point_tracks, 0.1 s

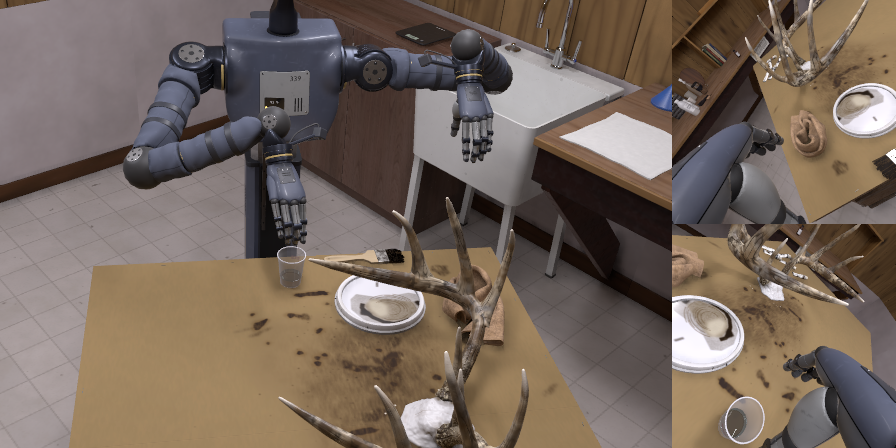R -95 1 1741, -7 83 55, 35 54 -76, 95, tips 15 -8 124, 21 102 125, 4 102 125, -12 102 122, -28 101 104. L 287 -183 1828, -7 83 56, -17 -56 81, 96, tips 15 12 123, 21 -106 124, 4 -106 125, -13 -107 122, -28 -104 102. Camera 2068, 6 -83 -56
0: (293.2, 176.1, 1.675)
1: (283.2, 209.8, 1.785)
2: (299.7, 238.1, 1.697)
3: (0.015, -0.008, 0.124)
4: (0.021, 0.102, 0.125)
5: (0.004, 0.102, 0.125)
6: (-0.012, 0.102, 0.122)
7: (-0.028, 0.101, 0.104)
10: (468.7, 95.1, 1.761)
11: (453.2, 131.3, 1.875)
12: (468.0, 155.6, 1.781)
13: (0.015, 0.012, 0.123)
14: (0.021, -0.106, 0.124)
15: (0.004, -0.106, 0.125)
16: (-0.013, -0.107, 0.122)
17: (-0.028, -0.104, 0.102)

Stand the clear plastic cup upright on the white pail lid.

0: (294.7, 190.0, 1.711)
1: (284.1, 222.0, 1.821)
2: (301.7, 250.5, 1.734)
4: (0.021, 0.101, 0.125)
6: (-0.013, 0.103, 0.122)
10: (468.6, 95.1, 1.761)
11: (453.1, 131.3, 1.875)
12: (467.9, 155.6, 1.781)
